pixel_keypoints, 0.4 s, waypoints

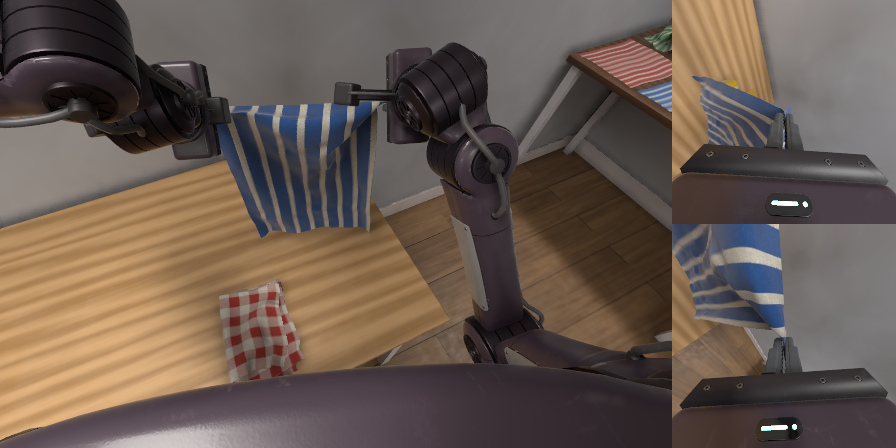R 87 -196 502, -7 -32 94, -7 -94 -33, 4. L -192 -172 486, -8 -32 94, -6 -94 -32, 3. Base. Head -6 57. Camera 1593, 0 -54 -84

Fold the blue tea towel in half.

R576311500553331501553304498 L348333500376321498378348501 B500500500
